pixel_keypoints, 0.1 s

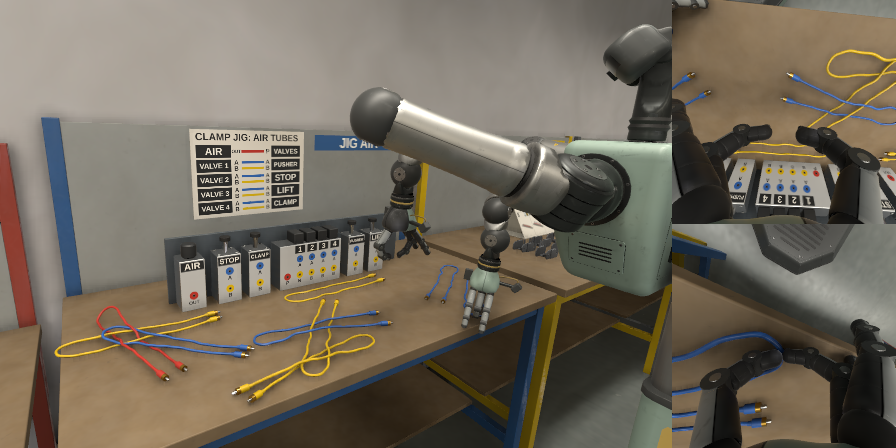R 409 268 1132, -15 97 21, -42 13 -90, 0, tips 0 -11 130, 23 80 144, 0 6 132, -23 80 144. L 155 92 1042, -8 94 32, -83 11 -55, 24, tips 0 22 129, 23 -103 129, 0 -20 130, -23 -103 129. Base. Camera 527, 4 -97 -25

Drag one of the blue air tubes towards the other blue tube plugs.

R647578500639631514637640486t500481500i500518488m500522498r500517490 L562486500551552502561548498t500500500i500500500m500500500r500500500 B500500500
